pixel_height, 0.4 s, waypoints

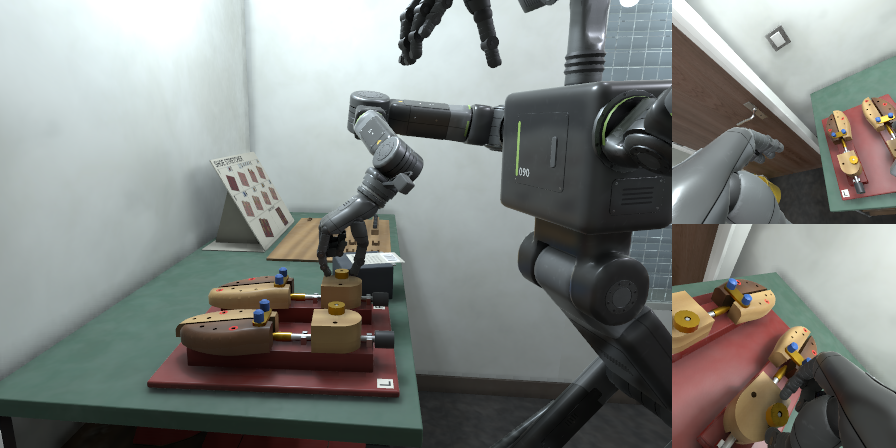R 10 258 776, -1 100 1, -99 -1 -15, 20, tips 14 22 124, 15 71 125, 6 43 73, -10 41 63, -22 40 58. L 142 -83 573, 0 100 0, 97 0 26, 96, tips 15 12 123, 21 -106 124, 4 -106 125, -13 -107 122, -28 -104 102. Base. Camera 361, 0 22 98, 100 0 0

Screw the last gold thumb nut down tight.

R340268102500410499501t500500500i500500500m500501501r500499502l500500501 L451055445 B500500500
